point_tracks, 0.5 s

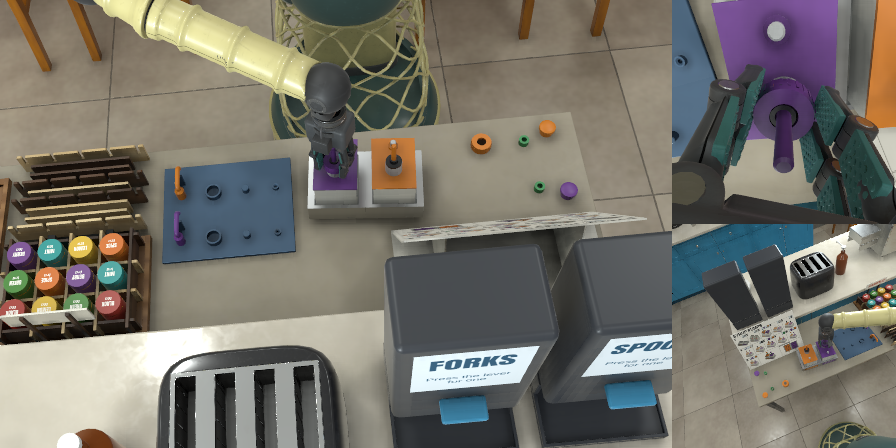R -4 -128 1564, 6 46 89, 92 33 -23, 40. Camera 2289, -5 -45 -89
0: (329.3, 123.9, 1.458)
1: (319.2, 153.9, 1.571)
2: (347.1, 163.3, 1.557)

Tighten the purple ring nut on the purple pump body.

0: (329.1, 124.0, 1.458)
1: (332.0, 147.7, 1.577)
2: (334.7, 169.9, 1.552)
